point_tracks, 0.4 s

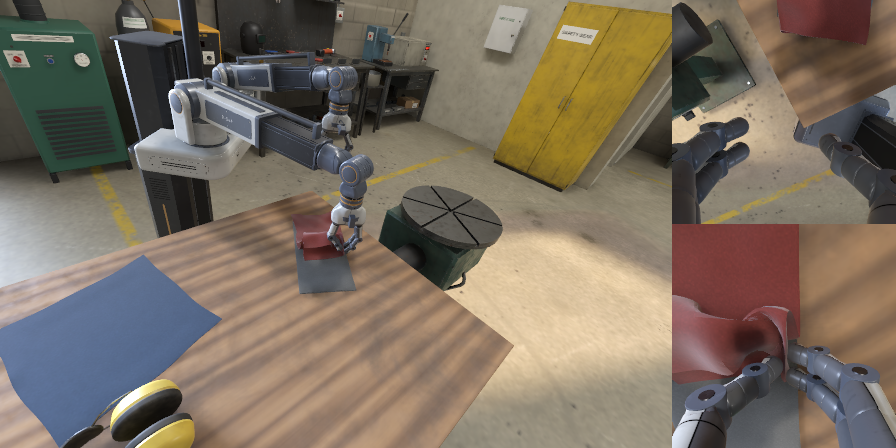R 21 64 887, -12 79 60, 98 -1 20, 1, tips 0 -10 146, 12 9 147, -12 9 147. L -14 -229 1035, -14 79 59, -97 0 -23, 59, tips 0 39 146, 12 -37 147, -12 -37 147. Camera 609, 14 -79 -60
0: (348.2, 211.1, 0.815)
1: (338.6, 245.0, 0.885)
2: (345.8, 244.9, 0.889)
3: (0.000, -0.010, 0.146)
4: (0.012, 0.009, 0.147)
5: (-0.012, 0.009, 0.147)
10: (335.9, 120.0, 0.964)
11: (319.3, 154.5, 1.026)
12: (342.1, 155.8, 1.044)
13: (0.000, 0.039, 0.146)
14: (0.012, -0.037, 0.147)
15: (-0.012, -0.037, 0.147)

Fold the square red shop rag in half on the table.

0: (348.2, 211.2, 0.815)
1: (338.8, 245.0, 0.885)
2: (345.6, 244.9, 0.889)
3: (0.000, 0.022, 0.128)
4: (0.012, -0.017, 0.135)
5: (-0.012, -0.018, 0.134)
10: (335.9, 119.9, 0.964)
11: (319.3, 154.5, 1.026)
12: (342.1, 155.8, 1.044)
14: (0.012, -0.038, 0.147)
